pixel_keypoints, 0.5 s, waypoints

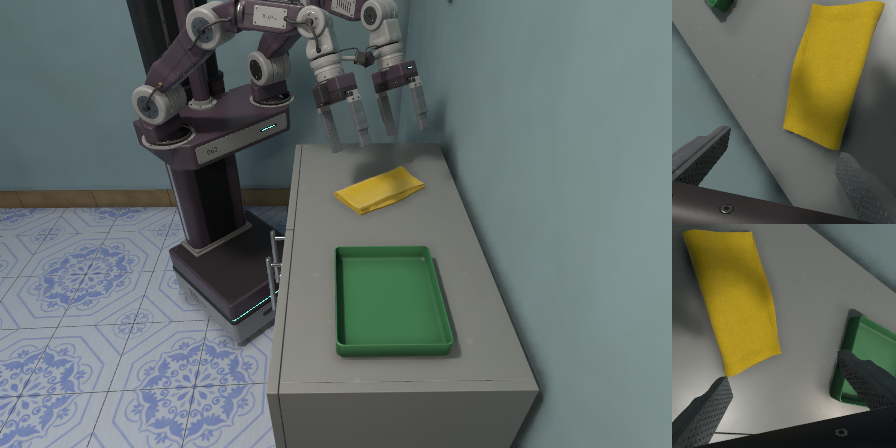R 31 -178 986, 28 93 22, 50 5 -87, 110. L 171 -233 1068, 27 93 24, -50 -7 86, 110. Camera 1421, 0 -78 -62

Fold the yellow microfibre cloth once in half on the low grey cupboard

done
